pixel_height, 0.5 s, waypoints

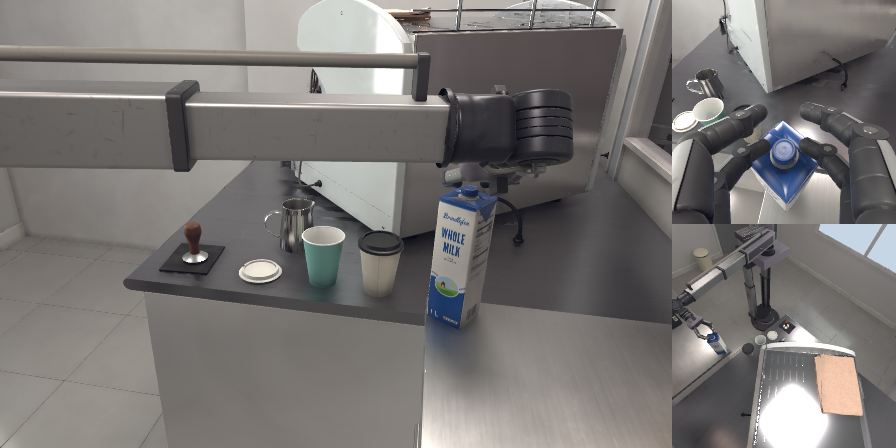R 215 255 756, -1 49 87, 100 -1 2, 28, tips 18 -22 146, 18 22 146, -18 22 146, -18 -22 146. Camera 519, 1 42 91, 100 -2 0

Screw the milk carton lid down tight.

R470171262498480501501t500500501i500500500m500500501r500500501
